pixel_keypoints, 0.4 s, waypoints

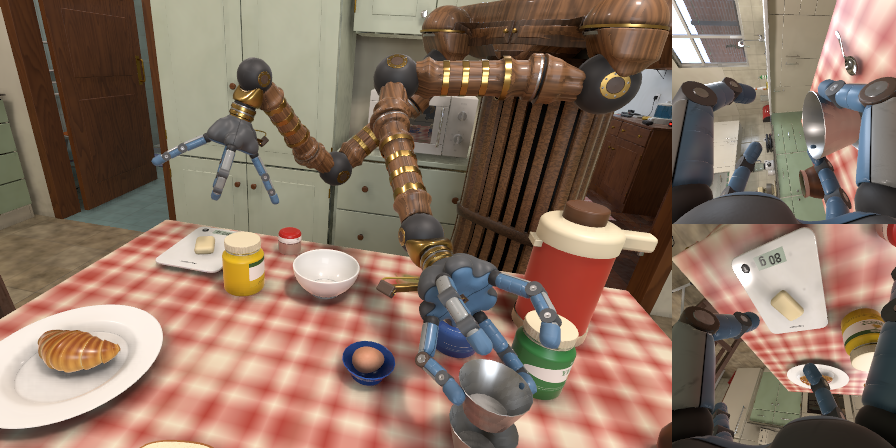R -295 -90 941, -37 91 18, 26 29 -92, 91, tips 0 -55 179, 146 0 158, 0 55 179, -146 0 158. L 206 172 470, 17 53 -83, -75 61 24, 111, tips 0 70 179, 61 0 178, 0 -61 178, -67 -2 179. Camera 493, 6 -91 -40

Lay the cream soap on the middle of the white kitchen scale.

R397376500t500500500i500500500m500500500r500500500 L616637529616775533699701537t500497499i500500500m500500500r505504500
